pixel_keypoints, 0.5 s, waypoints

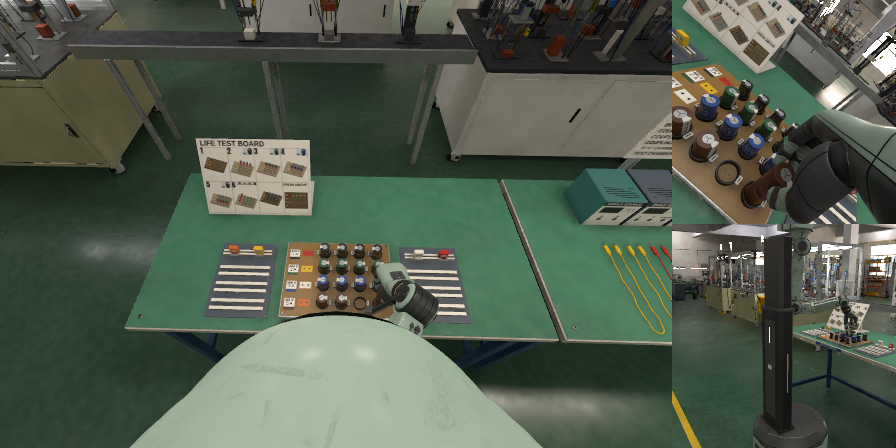R 141 204 885, 0 58 82, -10 -81 58, 26, tips 20 34 148, 31 78 150, 8 78 149, -14 52 68. Base. Head 0 55. Camera 979, 0 -57 -82

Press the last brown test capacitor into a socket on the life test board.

R534574507533605513527594499t503528490i497484495m499486494r500500500 B500500500
